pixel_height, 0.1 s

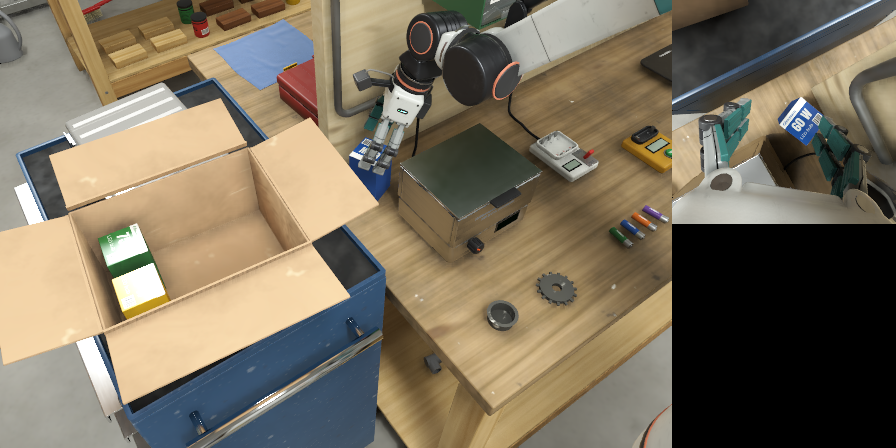R 54 716 785, -35 93 5, 12 -1 99, 96. Camera 878, -2 77 64, 100 3 0

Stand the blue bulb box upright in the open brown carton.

R376143161500518500500
